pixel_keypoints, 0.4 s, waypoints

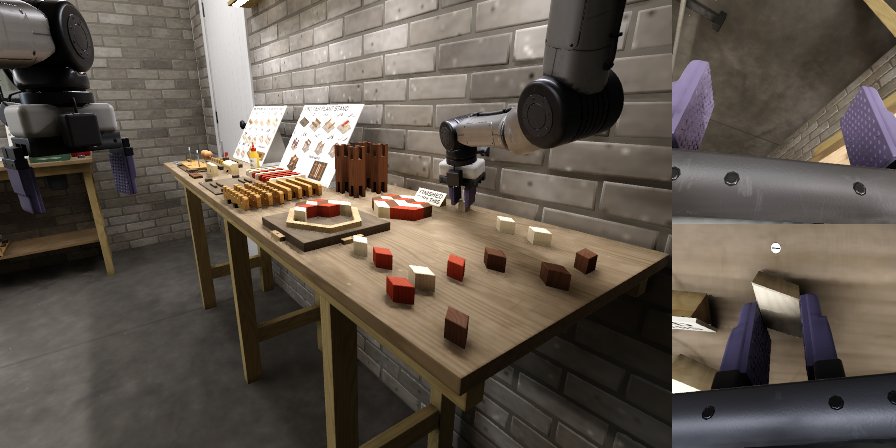R 321 -63 935, 20 86 47, 73 19 -66, 25. L -315 -40 460, 3 95 31, 57 -27 78, 94. Base. Camera 274, -3 -95 -31

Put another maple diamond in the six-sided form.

R623389496621456487629457505 L222298500 B500500500
